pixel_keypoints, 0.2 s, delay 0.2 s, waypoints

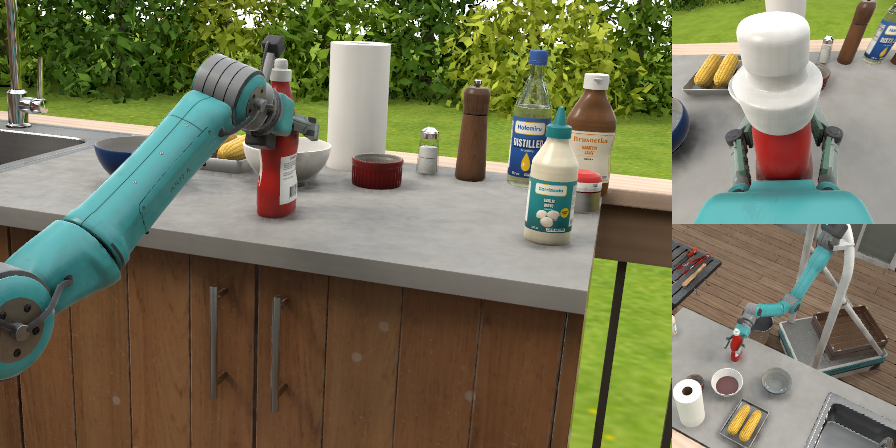R -70 -141 1239, 26 9 96, 96 12 -27, 62. Camera 1232, 4 -96 -27

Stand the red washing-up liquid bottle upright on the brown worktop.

R426331498423353499483362498
